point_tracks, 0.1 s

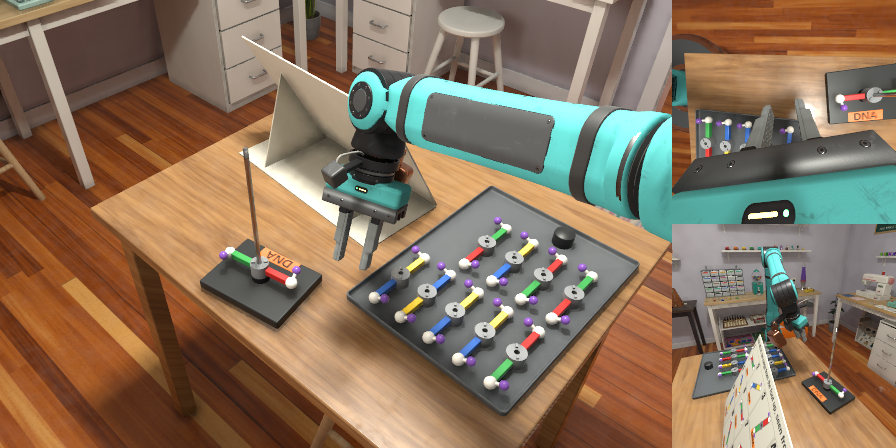R 24 46 863, -19 92 34, -88 -31 35, 31. Camera 1524, 0 -75 -66
0: (369.3, 176.1, 0.822)
1: (367.7, 260.8, 0.854)
2: (336.1, 249.1, 0.872)

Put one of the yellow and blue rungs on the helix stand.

0: (368.9, 174.5, 0.822)
1: (375.6, 258.7, 0.855)
2: (341.2, 252.0, 0.865)
